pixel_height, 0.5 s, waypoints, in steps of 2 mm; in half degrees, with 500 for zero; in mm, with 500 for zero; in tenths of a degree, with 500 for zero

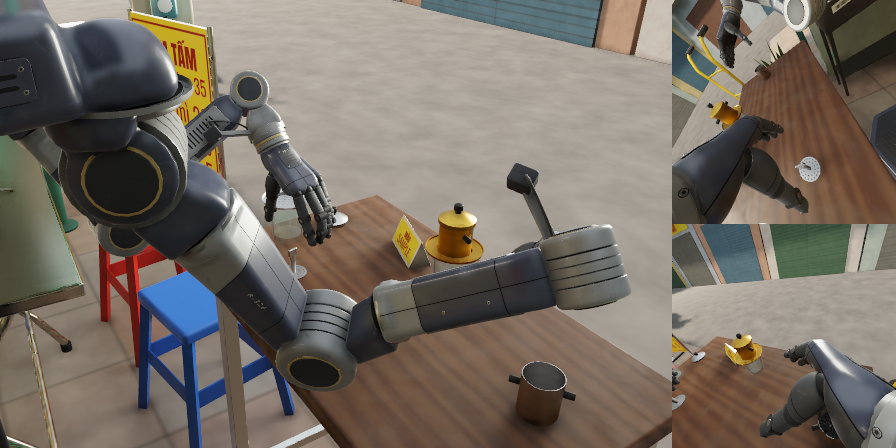R 217 439 677, -45 69 56, 78 0 62, 96, tips 15 -12 123, 21 105 125, 4 106 125, -13 107 122, -28 104 102. L -76 521 948, 0 100 0, -71 0 70, 96, tips 15 12 123, 21 -106 124, 4 -106 125, -13 -107 122, -28 -104 102. Base. Camera 1437, 0 48 88, 100 0 0

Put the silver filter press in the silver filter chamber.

R565347471520512514499t500500500i500502499r500500500l500499500 L290227457500501500500 B500500500
